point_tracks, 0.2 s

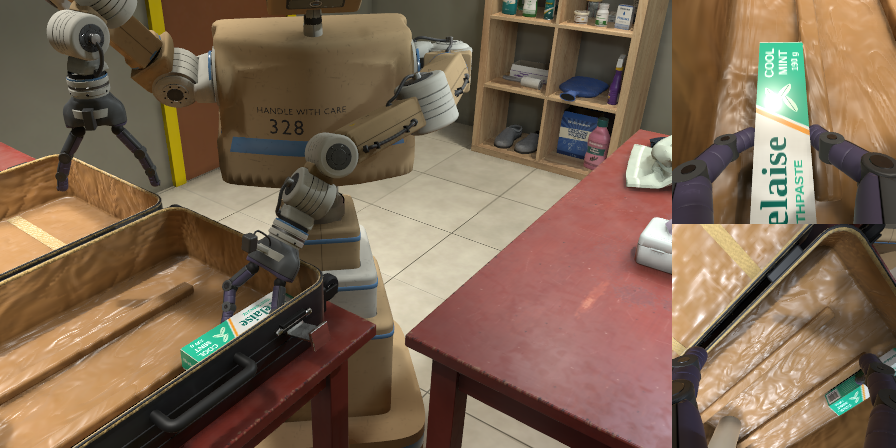R -372 -71 1060, 1 87 49, 100 -6 7, 126, tips 0 -74 146, 0 74 147. L -151 159 1022, -46 88 -6, -77 -37 52, 38, tips 0 26 146, 0 -29 146. Camera 689, -1 -87 -49
0: (93.2, 109.6, 1.002)
1: (61.9, 182.1, 1.055)
2: (153.1, 177.4, 1.066)
3: (0.000, -0.074, 0.146)
4: (0.000, 0.074, 0.147)
10: (274.7, 256.6, 1.028)
11: (226.3, 315.9, 1.037)
12: (251.9, 332.6, 1.007)
13: (0.000, 0.026, 0.146)
14: (0.000, -0.029, 0.146)

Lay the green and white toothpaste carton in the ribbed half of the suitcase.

0: (93.3, 109.5, 1.002)
1: (61.9, 182.1, 1.055)
2: (153.1, 177.4, 1.066)
10: (274.8, 258.9, 1.031)
11: (229.7, 320.1, 1.036)
12: (248.8, 332.5, 1.013)
13: (0.000, 0.010, 0.141)
14: (0.000, -0.005, 0.138)
